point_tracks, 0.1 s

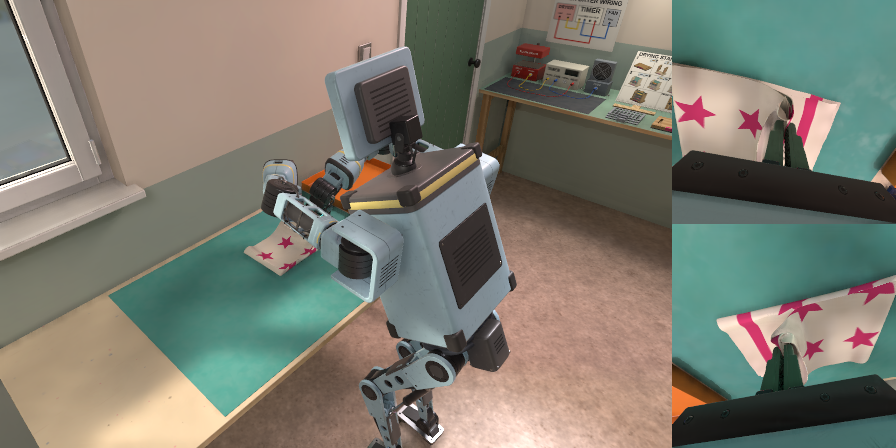R -92 21 1698, -24 63 74, -68 44 -59, 3. L -180 -24 1772, 2 81 58, 68 -44 59, 4. Base. Camera 1091, -2 -81 -58
0: (316.8, 207.3, 1.610)
1: (312.2, 227.4, 1.705)
2: (307.8, 230.2, 1.692)
10: (285.2, 189.8, 1.702)
11: (290.2, 215.3, 1.779)
12: (285.5, 218.0, 1.765)
base: (0.000, 0.000, 0.000)

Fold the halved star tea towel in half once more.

0: (319.3, 208.4, 1.622)
1: (314.8, 228.2, 1.718)
2: (310.2, 231.1, 1.704)
10: (287.8, 191.1, 1.715)
11: (292.7, 216.3, 1.792)
12: (287.9, 219.1, 1.778)
